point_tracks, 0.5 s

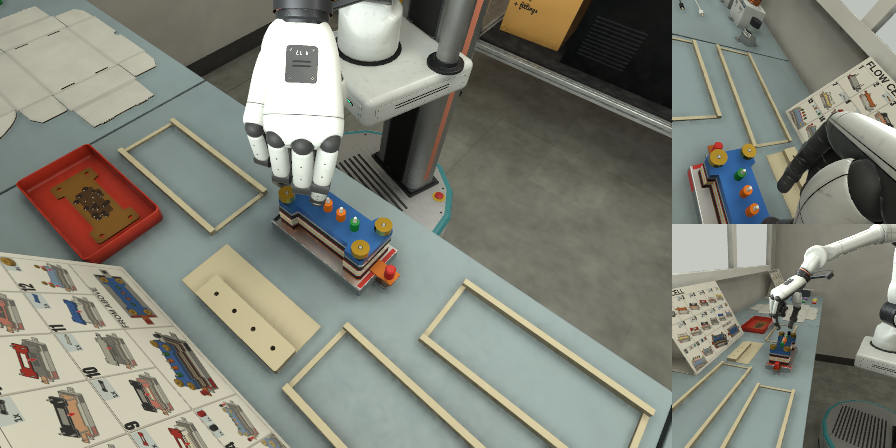R -23 -62 550, -3 57 82, -4 82 -57, 17, tips 21 39 177, 21 94 178, 9 62 105, -14 57 94, -31 55 84. Base. Camera 561, 2 -57 -82
0: (317.4, 107.3, 0.451)
1: (319.1, 167.9, 0.560)
2: (317.4, 188.6, 0.539)
3: (0.021, 0.039, 0.177)
4: (0.021, 0.094, 0.178)
5: (0.009, 0.062, 0.105)
6: (-0.014, 0.057, 0.094)
7: (-0.031, 0.055, 0.084)
base: (0.000, 0.000, 0.000)

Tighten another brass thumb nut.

0: (281.1, 101.7, 0.465)
1: (285.2, 162.7, 0.574)
2: (293.1, 181.3, 0.554)
3: (0.022, 0.039, 0.177)
4: (0.022, 0.093, 0.178)
7: (-0.030, 0.054, 0.084)
